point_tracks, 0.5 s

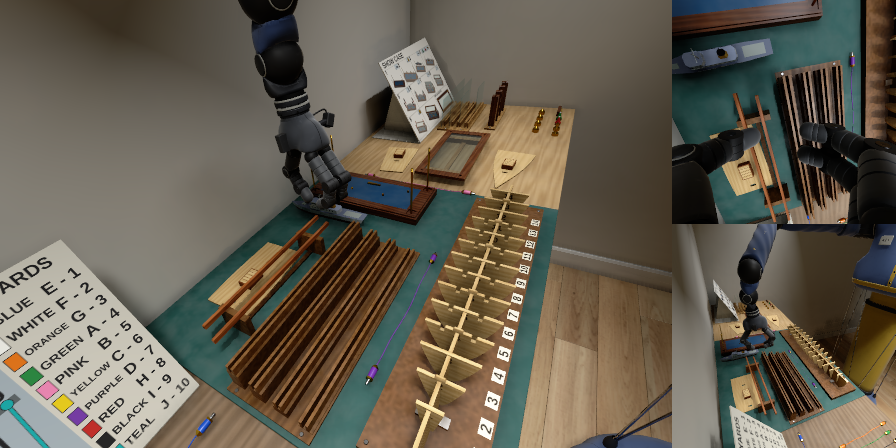R -33 -47 671, 23 84 49, 66 24 -72, 45, tips 0 -41 167, 15 27 160, -15 27 160. Base. Camera 509, -12 -79 -59
0: (302.6, 142.9, 0.612)
1: (309.2, 196.9, 0.694)
2: (329.3, 203.0, 0.648)
3: (0.000, -0.041, 0.167)
4: (0.015, 0.027, 0.160)
5: (-0.015, 0.027, 0.160)
base: (0.000, 0.000, 0.000)

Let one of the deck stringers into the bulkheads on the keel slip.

0: (262.0, 149.7, 0.609)
1: (275.7, 204.4, 0.683)
2: (291.0, 206.2, 0.658)
3: (0.000, -0.026, 0.159)
4: (0.015, 0.019, 0.160)
5: (-0.015, 0.019, 0.160)
